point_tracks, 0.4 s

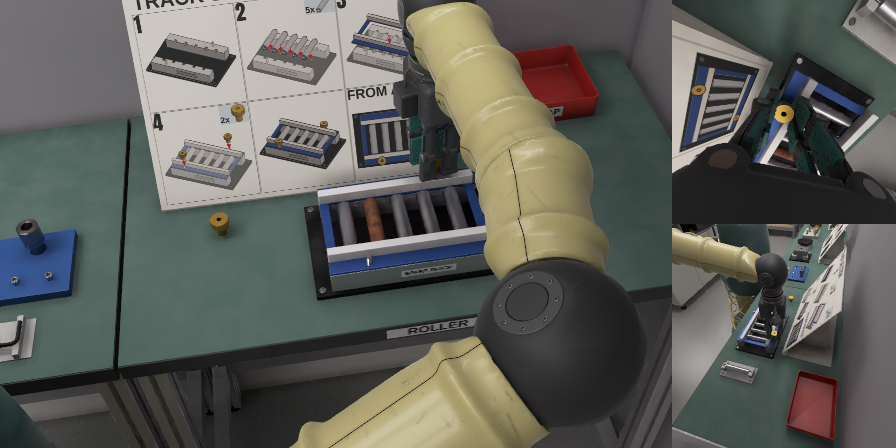R 129 -88 1098, 7 67 74, 31 69 -65, 22. Camera 1700, -7 -66 -74
0: (433.8, 84.7, 1.009)
1: (426.2, 146.1, 1.112)
2: (438.5, 166.7, 1.084)

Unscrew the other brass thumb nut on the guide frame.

0: (434.0, 85.0, 1.009)
1: (428.0, 152.3, 1.104)
2: (437.1, 160.7, 1.092)
